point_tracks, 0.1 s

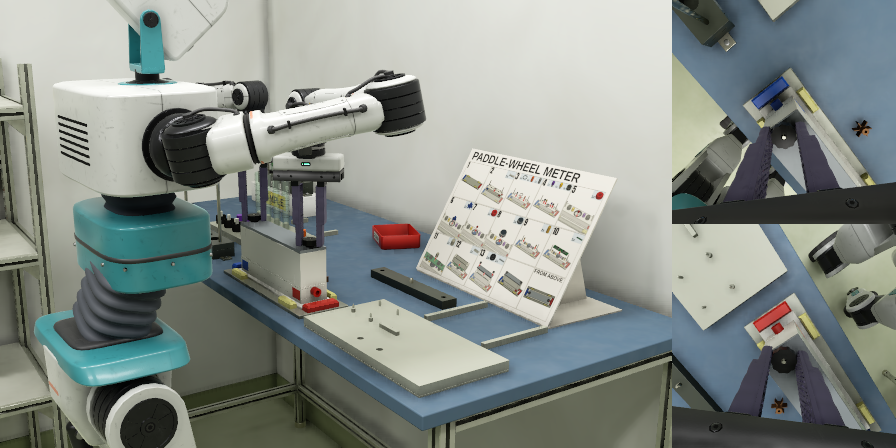R -50 30 1589, 1 97 24, -98 -4 18, 29. L -178 -20 1790, 1 97 24, 100 -2 4, 29. Base. Camera 550, -1 -97 -24
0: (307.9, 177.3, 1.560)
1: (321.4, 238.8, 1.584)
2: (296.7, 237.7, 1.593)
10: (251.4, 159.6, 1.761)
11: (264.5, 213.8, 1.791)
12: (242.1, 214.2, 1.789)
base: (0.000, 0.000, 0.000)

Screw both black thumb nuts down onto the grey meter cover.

0: (307.9, 177.3, 1.560)
1: (317.7, 239.9, 1.576)
2: (300.5, 236.5, 1.602)
10: (251.5, 159.6, 1.761)
11: (262.0, 214.8, 1.781)
12: (244.9, 213.1, 1.799)
